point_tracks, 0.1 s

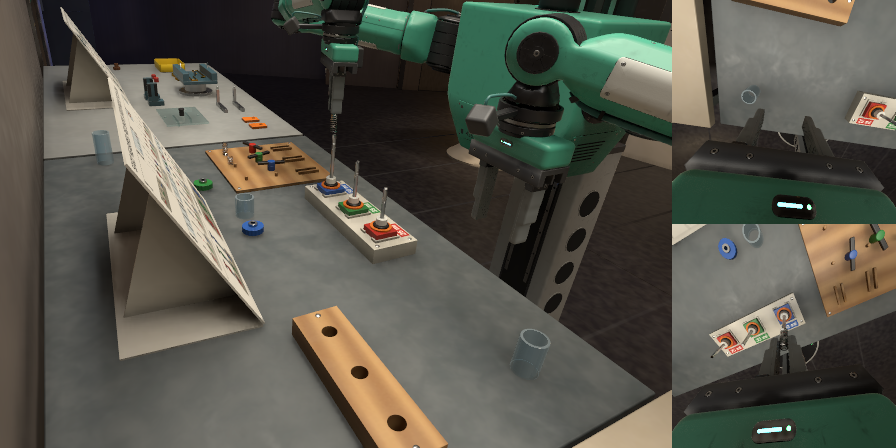R -2 -236 942, -7 88 47, -23 -48 85, 13. L 209 -4 603, -8 88 48, -47 -45 76, 57. Base. Camera 453, 7 -88 -48
0: (338.6, 41.2, 0.885)
1: (335.9, 107.1, 0.928)
2: (332.2, 102.7, 0.956)
10: (523.1, 128.8, 0.546)
11: (477.0, 207.0, 0.632)
12: (521.2, 234.1, 0.574)
base: (0.000, 0.000, 0.000)

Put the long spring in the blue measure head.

0: (338.5, 43.7, 0.888)
1: (335.0, 108.4, 0.936)
2: (332.8, 105.7, 0.953)
10: (523.1, 129.0, 0.546)
11: (477.0, 207.1, 0.632)
12: (521.2, 234.2, 0.574)
